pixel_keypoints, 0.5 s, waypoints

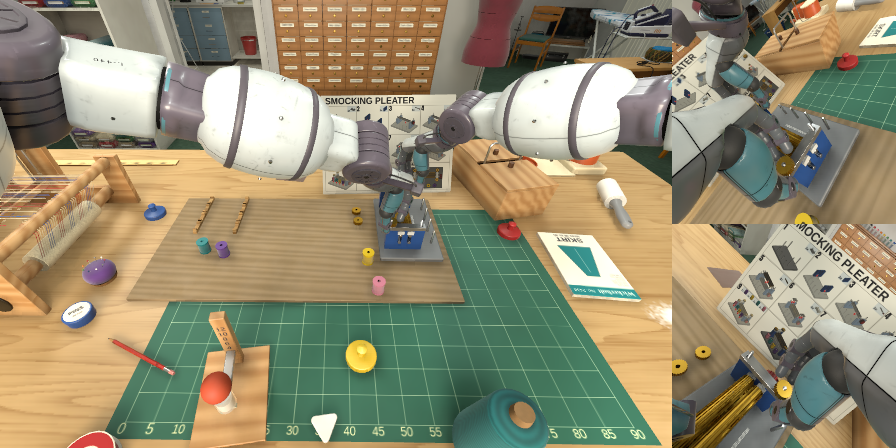R 210 -121 846, 0 75 66, -32 -62 71, 34, tips 21 31 153, 34 85 154, 9 85 155. L 132 -10 721, 1 75 66, -55 56 -63, 34, tips 22 -31 153, 34 -86 155, 9 -85 154. Base. Head 0 41. Camera 584, 0 -75 -66

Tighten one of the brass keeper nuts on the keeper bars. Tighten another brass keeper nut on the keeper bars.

R581375500577440506570429494t500508500i500493500m500491500 L560429502548504498560482504t500500500i500500500m500500500 B500500500 E500501
